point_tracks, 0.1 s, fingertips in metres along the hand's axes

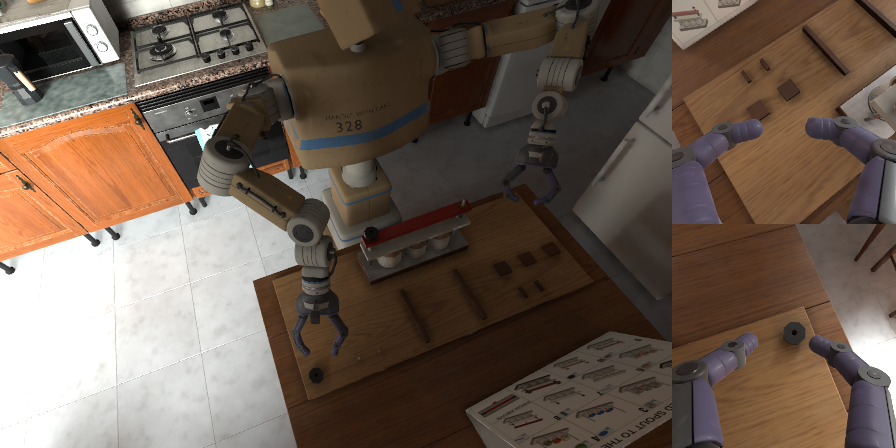R -35 280 839, 4 96 28, -100 2 6, 46, tips 0 -32 146, 0 31 146. L 477 -51 946, -10 96 28, -97 -16 19, 34, tips 0 26 130, 0 -25 131. Base. Camera 963, -7 -57 -82
0: (316.4, 299.9, 0.805)
1: (333.9, 348.3, 0.837)
2: (304.5, 348.3, 0.841)
3 thumb: (0.000, -0.032, 0.146)
4 index: (0.000, 0.031, 0.146)
10: (536.6, 154.9, 0.912)
11: (513.3, 201.3, 0.951)
12: (536.2, 204.5, 0.940)
13 thumb: (0.000, 0.026, 0.130)
14 index: (0.000, -0.025, 0.131)
base: (0.000, 0.000, 0.000)

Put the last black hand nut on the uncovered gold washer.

0: (312.0, 312.1, 0.812)
1: (329.5, 360.3, 0.842)
2: (300.2, 360.0, 0.846)
10: (536.6, 155.0, 0.912)
11: (513.2, 201.4, 0.951)
12: (536.2, 204.5, 0.941)
14 index: (0.000, -0.026, 0.131)
